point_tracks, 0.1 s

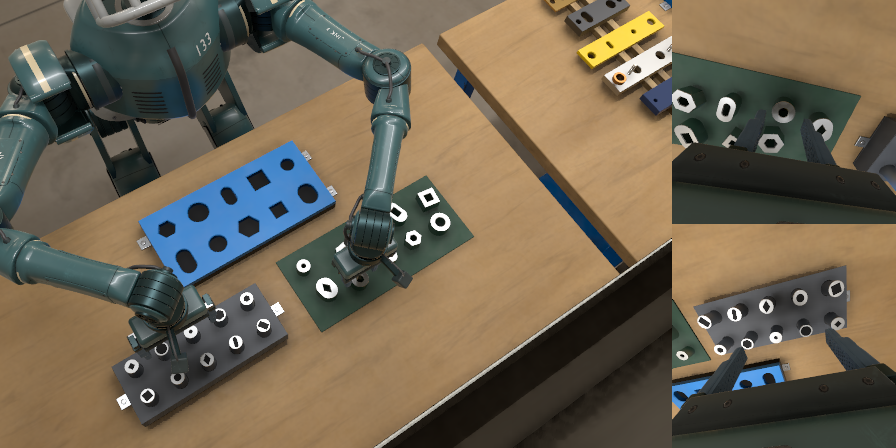R -265 185 1119, -7 41 91, -84 47 -27, 110. L 45 94 1275, -7 41 91, -84 47 -27, 50. Base. Camera 1253, 6 -41 -91
0: (166.0, 312.6, 1.010)
1: (212.0, 313.0, 1.137)
2: (142.6, 352.9, 1.102)
10: (365.3, 248.5, 1.166)
11: (343.5, 280.6, 1.266)
12: (373.5, 262.7, 1.285)
base: (0.000, 0.000, 0.000)

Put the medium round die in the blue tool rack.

10: (365.3, 249.7, 1.169)
11: (343.6, 281.7, 1.269)
12: (373.6, 263.8, 1.288)
